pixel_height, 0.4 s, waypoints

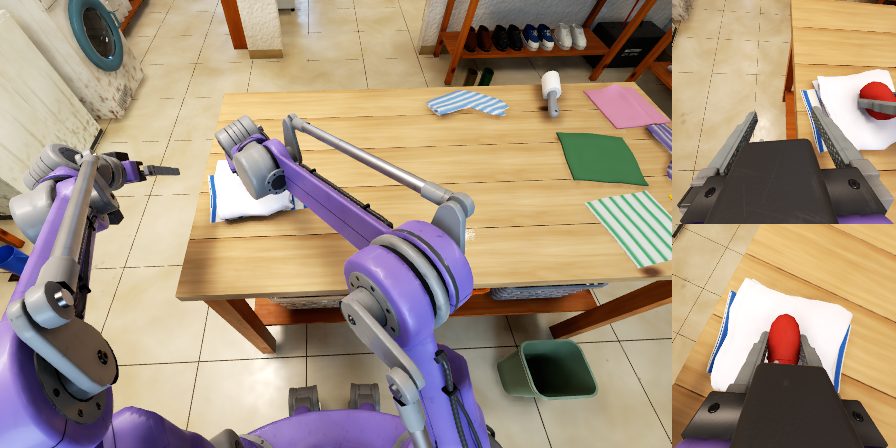R -221 599 543, -20 86 46, 92 0 39, 42. L -420 541 480, 4 75 66, 99 -13 10, 80. Camera 670, 0 84 54, 100 0 0

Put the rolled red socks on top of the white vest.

R251172064500500500538 L155174128
